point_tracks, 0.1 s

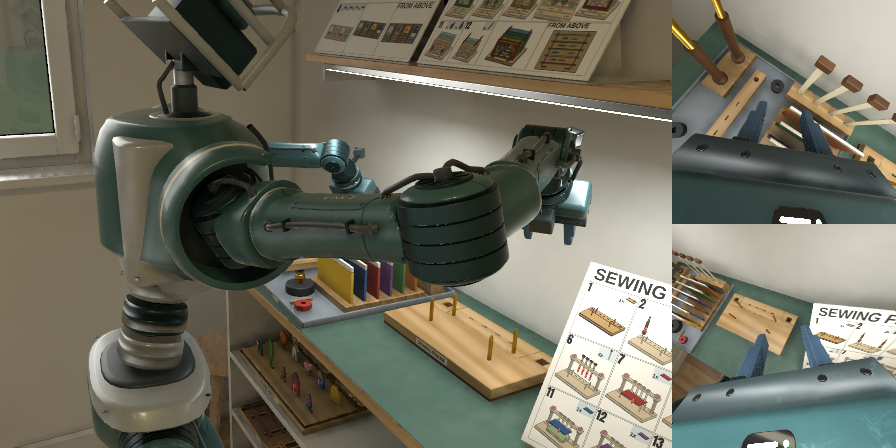R 319 13 955, 30 49 82, 89 15 -42, 47. L 81 -24 1581, 39 62 68, 76 20 -62, 47. Base. Camera 615, 2 -95 -30
0: (544.6, 188.7, 0.857)
1: (524.8, 228.3, 0.969)
2: (570.9, 235.1, 0.941)
10: (349.2, 181.4, 1.499)
11: (378.2, 216.1, 1.560)
12: (357.0, 211.0, 1.601)
base: (0.000, 0.000, 0.000)

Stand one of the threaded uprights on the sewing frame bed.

0: (545.3, 187.3, 0.856)
1: (525.4, 227.2, 0.968)
2: (571.5, 234.1, 0.940)
10: (339.7, 181.2, 1.538)
11: (367.4, 213.0, 1.608)
12: (345.6, 208.5, 1.644)
